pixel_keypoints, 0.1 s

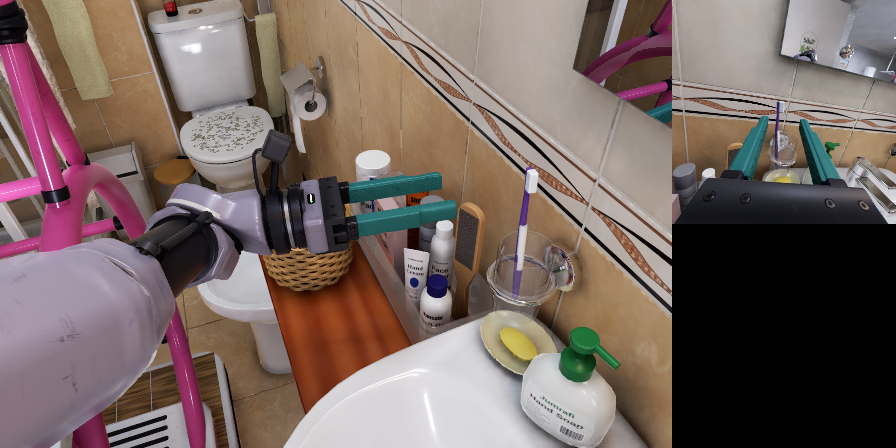R 103 -29 532, 99 -16 1, 10 57 -82, 45. Camera 671, -8 -75 -65

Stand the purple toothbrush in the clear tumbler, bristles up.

done
